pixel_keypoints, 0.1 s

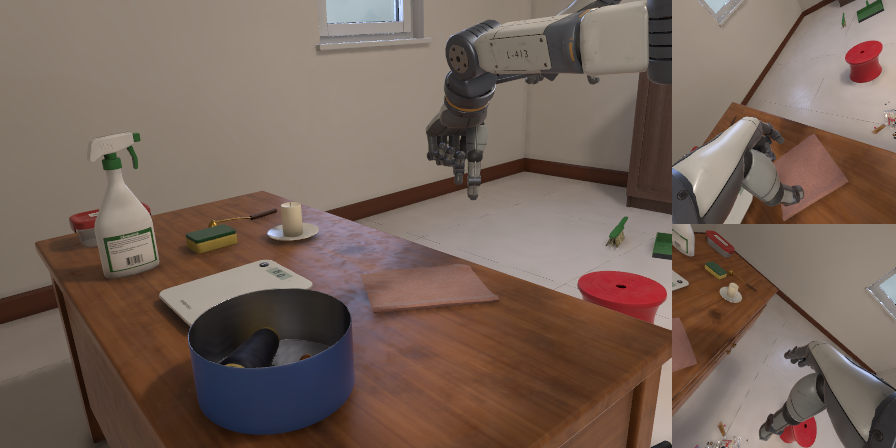R 397 -259 947, 6 95 31, -59 -21 78, 96, tips 15 -12 123, 21 106 124, 4 106 125, -13 107 122, -28 104 102. L 197 -62 819, 6 95 31, 3 31 -95, 47, tips 15 -4 124, 15 -89 125, 6 -43 75, -10 -40 67, -21 -39 59. Camera 395, -6 -95 -31

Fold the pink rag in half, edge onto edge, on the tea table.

done
